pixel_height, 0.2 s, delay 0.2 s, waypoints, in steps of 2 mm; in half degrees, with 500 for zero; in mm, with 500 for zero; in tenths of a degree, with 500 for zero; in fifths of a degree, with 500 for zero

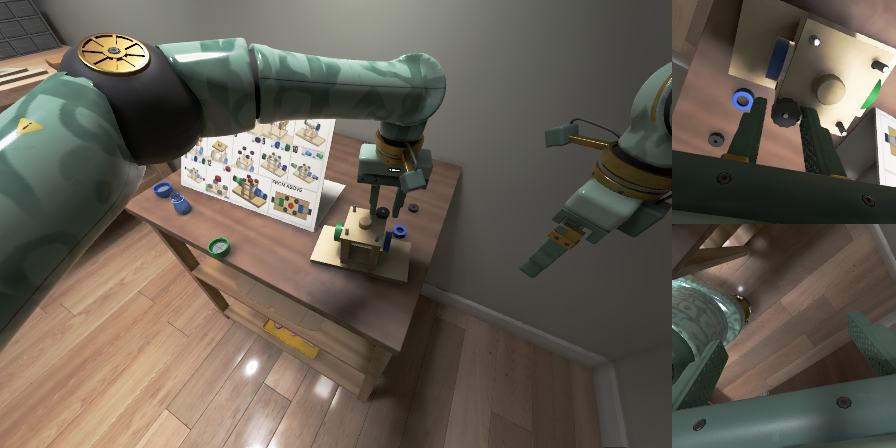R 314 295 222, -1 100 1, 81 0 58, 108. L 92 338 345, -1 100 1, -99 -1 16, 31. Base. Head 3 48. Camera 1220, 0 74 67, 100 0 0

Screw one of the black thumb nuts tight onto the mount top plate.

R552246462500500500500 L383210439500448500500 B500500501
